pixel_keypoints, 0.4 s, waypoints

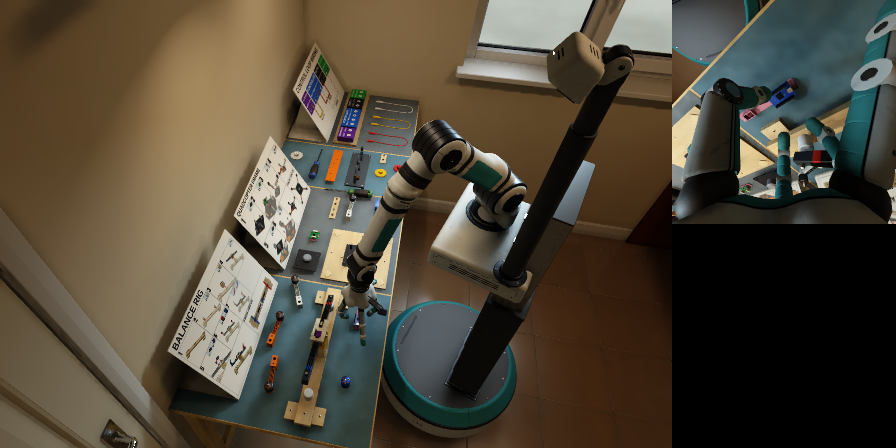R 69 280 1482, -1 65 76, -98 -16 12, 58, tips 0 -37 146, 113 -37 129, 23 30 147, -22 29 146, -113 -37 129. Base. Camera 1378, 1 -65 -76

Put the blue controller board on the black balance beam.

R523606518532637517512632516t500500500i500500500m500500500r500500500l500500500 B500500500
